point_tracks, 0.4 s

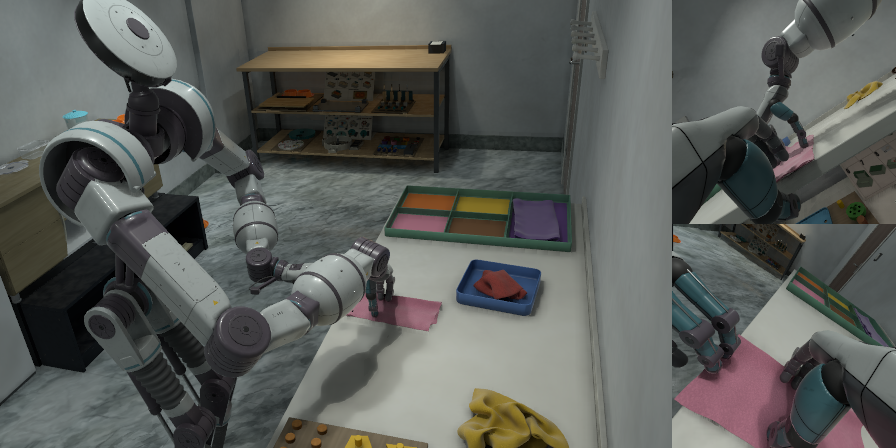R 123 226 1753, 8 89 45, 37 -45 82, 60, tips 20 18 153, 30 98 155, 6 98 154. L -9 224 1799, 71 69 9, -61 56 55, 50, tips 22 -23 153, 30 -93 154, 6 -93 155. Base. Camera 1024, -7 -89 -45
0: (376.0, 265.9, 1.699)
1: (373.6, 309.6, 1.720)
2: (382.2, 294.2, 1.786)
3: (0.020, 0.018, 0.153)
4: (0.030, 0.098, 0.155)
5: (0.006, 0.098, 0.154)
10: (302.6, 271.0, 1.789)
11: (324.7, 304.7, 1.819)
12: (339.2, 293.0, 1.780)
13: (0.022, -0.023, 0.153)
14: (0.030, -0.093, 0.154)
15: (0.006, -0.093, 0.155)
base: (0.000, 0.000, 0.000)

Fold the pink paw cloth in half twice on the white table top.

0: (371.8, 266.5, 1.704)
1: (369.2, 310.1, 1.725)
2: (378.0, 294.6, 1.791)
3: (0.022, 0.018, 0.154)
4: (0.030, 0.099, 0.155)
5: (0.006, 0.099, 0.154)
10: (302.7, 270.9, 1.789)
11: (324.9, 304.6, 1.819)
12: (339.3, 293.0, 1.780)
13: (0.021, -0.023, 0.153)
14: (0.030, -0.092, 0.154)
15: (0.006, -0.092, 0.155)
